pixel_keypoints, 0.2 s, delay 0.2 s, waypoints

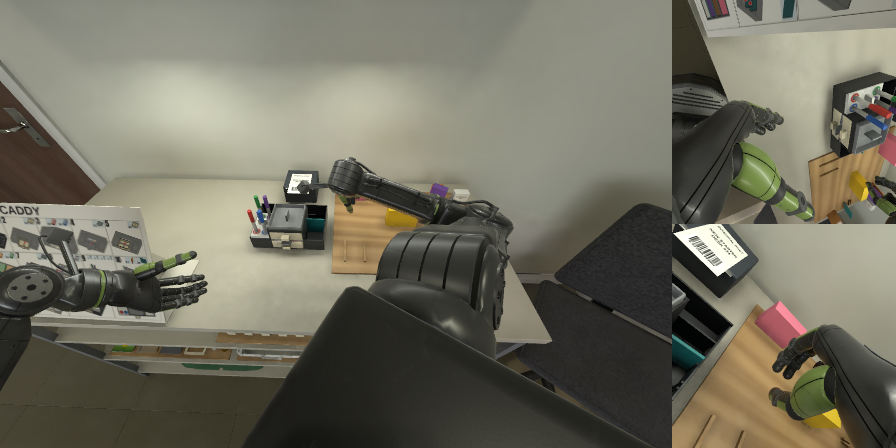R 43 -57 720, 19 62 77, 2 -78 62, 17, tips 15 31 124, 24 63 125, 6 63 125, -10 40 66, -22 39 59. L -299 96 507, 83 -25 49, 28 -59 -76, 96, tips 15 12 123, 21 -106 124, 4 -106 125, -13 -107 122, -28 -104 102. Base. Head -58 47. Camera 620, 0 -68 -73

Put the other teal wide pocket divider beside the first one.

R546424510553475500552463501t500500500i500500500m500500500r500500500l500501499 L288598502t500500500i500500500m500500500 B500500500 E502500
